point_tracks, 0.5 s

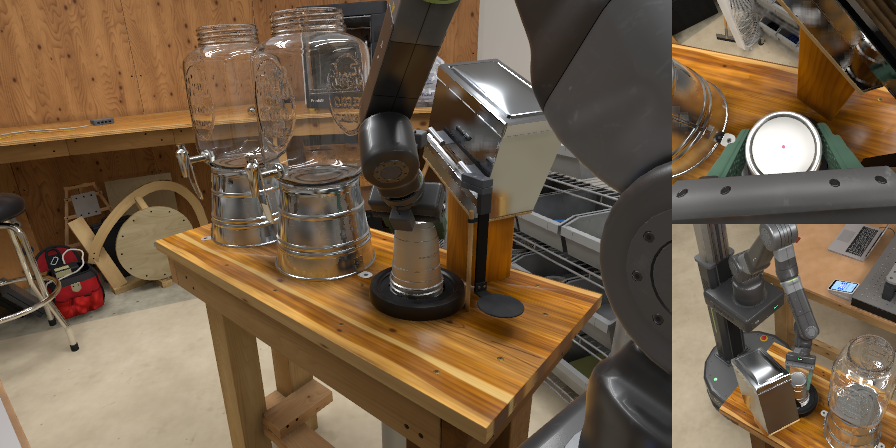R 144 9 776, 33 47 82, 90 10 -42, 74. Camera 410, -6 -94 -35
0: (402.8, 191.7, 0.678)
1: (391.3, 225.2, 0.796)
2: (443.5, 230.7, 0.757)

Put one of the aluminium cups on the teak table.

0: (402.4, 169.4, 0.666)
1: (391.5, 206.8, 0.783)
2: (443.1, 211.3, 0.745)
